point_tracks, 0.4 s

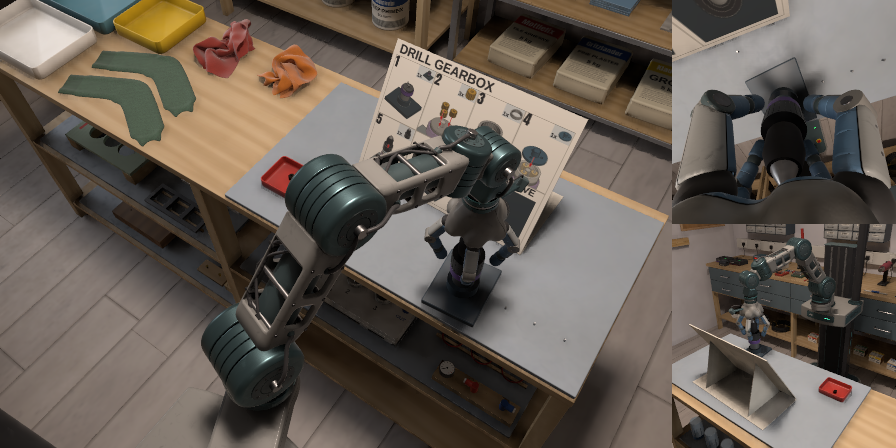R 242 57 1100, 6 60 80, -19 79 -58, 76, tips 0 -47 158, 47 0 157, 0 48 157, -47 0 157. Camera 1063, -6 -60 -80
0: (475.9, 213.9, 1.004)
1: (469.3, 233.1, 1.128)
2: (465.9, 276.2, 1.072)
3: (0.000, -0.047, 0.158)
4: (0.047, 0.000, 0.157)
5: (0.000, 0.048, 0.157)
6: (-0.047, 0.000, 0.157)

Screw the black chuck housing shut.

0: (473.3, 190.1, 0.937)
1: (471.6, 204.3, 1.067)
2: (466.9, 261.2, 1.005)
3: (0.000, -0.057, 0.158)
4: (0.057, 0.000, 0.157)
5: (0.000, 0.057, 0.157)
6: (-0.057, 0.000, 0.157)
